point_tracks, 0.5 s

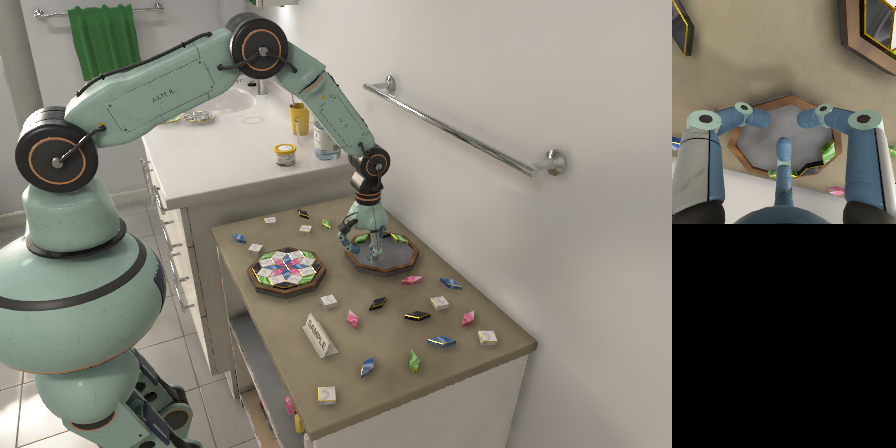R 75 73 1229, 1 86 51, -34 -48 81, 32, tips 0 -25 133, 21 12 132, -21 12 133. Base. Camera 732, -1 -86 -51
0: (366.7, 210.1, 1.168)
1: (369.8, 258.6, 1.208)
2: (361.4, 247.4, 1.250)
3: (0.000, -0.025, 0.133)
4: (0.021, 0.012, 0.132)
5: (-0.021, 0.012, 0.133)
base: (0.000, 0.000, 0.000)

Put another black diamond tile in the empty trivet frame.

0: (378.1, 244.8, 1.068)
1: (374.6, 297.0, 1.106)
2: (377.6, 282.9, 1.150)
5: (-0.020, 0.012, 0.133)
